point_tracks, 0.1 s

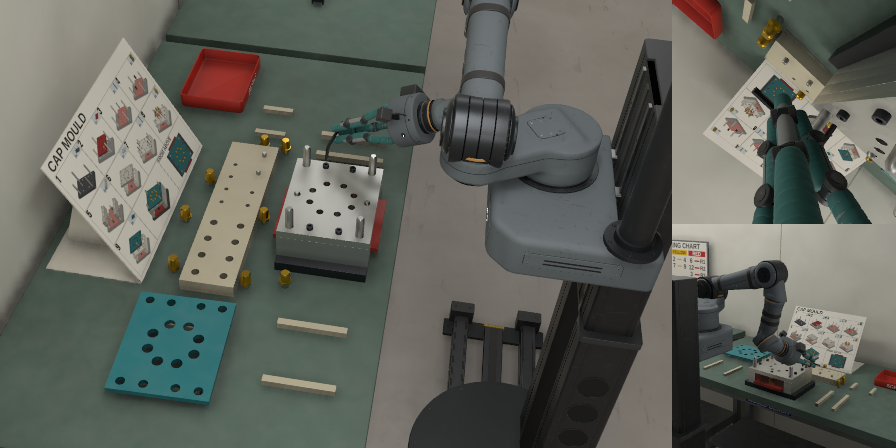R 10 -187 1866, -82 9 56, 43 76 49, 11. Base. Camera 1304, 4 -72 -70
0: (389.7, 123.1, 1.799)
1: (336.5, 126.1, 1.858)
2: (343.0, 138.4, 1.874)
base: (0.000, 0.000, 0.000)

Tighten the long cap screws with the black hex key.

0: (389.0, 119.4, 1.789)
1: (335.7, 126.6, 1.847)
2: (339.9, 134.4, 1.857)
